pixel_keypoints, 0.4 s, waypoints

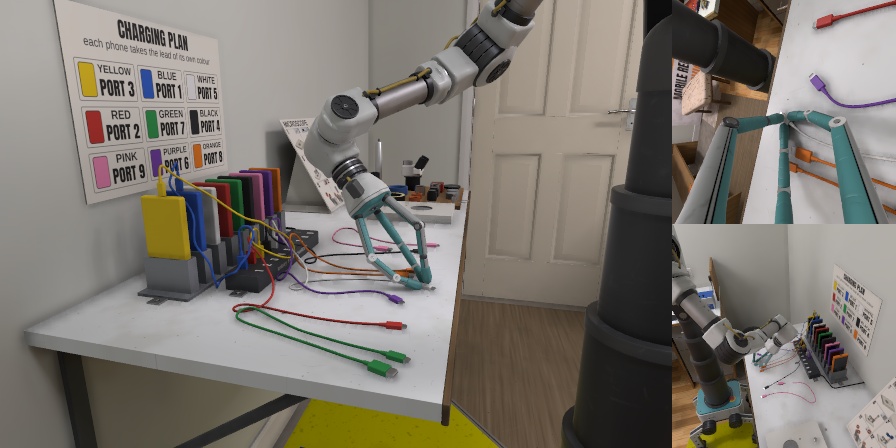R 142 90 723, 54 81 -22, -56 54 62, 7, tips 0 -7 199, 11 6 200, -10 6 201. Base. Camera 286, -2 -97 -25

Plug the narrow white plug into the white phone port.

R543476496588559499579569493t500500500i492501498m508500498 B500500500
